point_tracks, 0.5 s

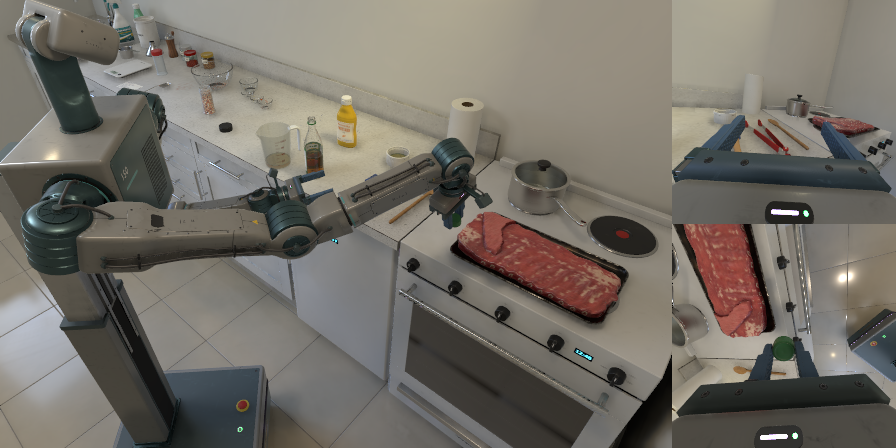R 283 -14 1108, 22 57 79, -71 65 -27, 30. L -34 -129 1439, 95 -31 8, 25 55 -79, 110. Camera 1854, -3 -77 -64
0: (451.7, 185.8, 1.013)
1: (459.1, 210.6, 1.115)
2: (445.8, 224.2, 1.101)
10: (287.7, 193.7, 1.429)
11: (329.3, 192.3, 1.387)
12: (319.6, 172.2, 1.490)

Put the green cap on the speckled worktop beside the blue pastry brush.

0: (450.7, 200.7, 1.041)
1: (456.5, 224.8, 1.141)
2: (449.0, 228.4, 1.141)
10: (306.4, 200.6, 1.405)
11: (344.8, 204.2, 1.357)
12: (344.5, 184.6, 1.409)
